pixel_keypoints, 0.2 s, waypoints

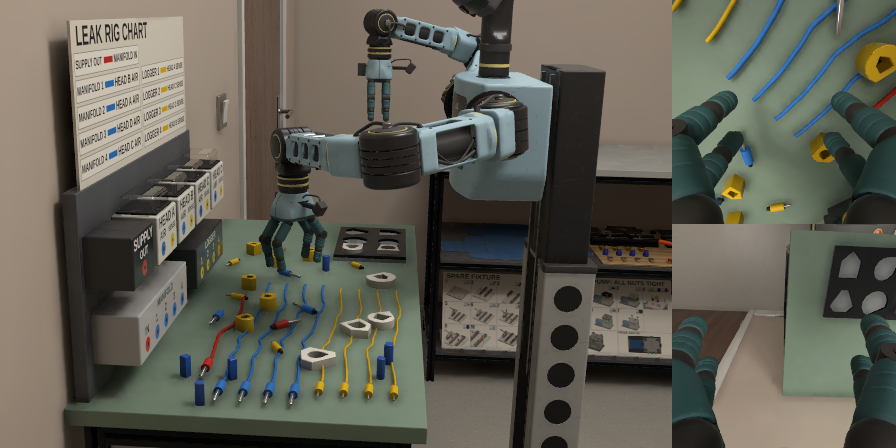R 105 -280 2080, -2 97 25, -3 25 -97, 112, tips 19 -66 131, 19 66 131, -19 66 131, -19 -66 131. L -82 65 1598, 0 97 25, -75 16 -64, 70, tips 19 43 131, 19 -43 131, -19 -43 131, -19 42 131. Base. Camera 542, 2 -97 -25

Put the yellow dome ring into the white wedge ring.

R542261500540329500541338500 L431478464414580459447561471t500500500i500500500m500500500r500501500 B500500500
